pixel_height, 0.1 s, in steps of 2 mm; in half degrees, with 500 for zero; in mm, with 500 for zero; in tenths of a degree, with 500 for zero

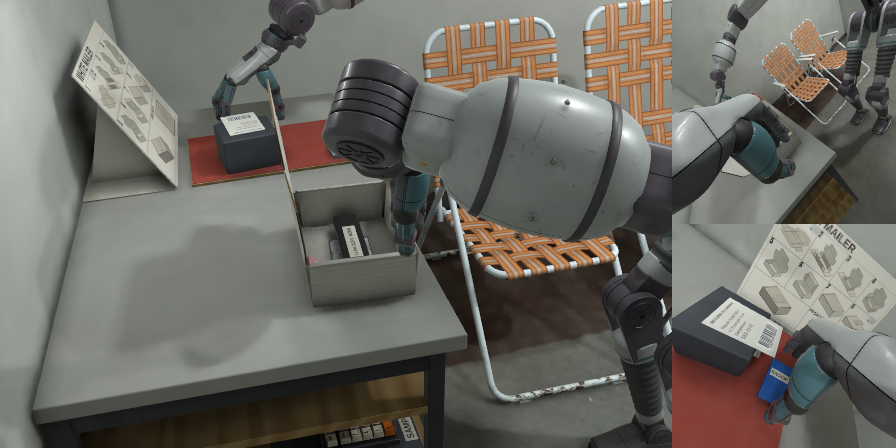R -230 613 1562, 0 100 0, -98 0 -22, 105, tips 21 -5 153, 30 121 155, 6 121 155. L 64 472 787, 2 100 9, -17 9 -98, 33, tips 22 -31 153, 30 -85 155, 6 -85 154. Base. Camera 1470, -3 50 86, 100 6 0

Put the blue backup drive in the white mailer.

R252121423500501500497t500504500i500498500m500498500 L407228499500500500501t499500500i500500500m500499500 B500500500
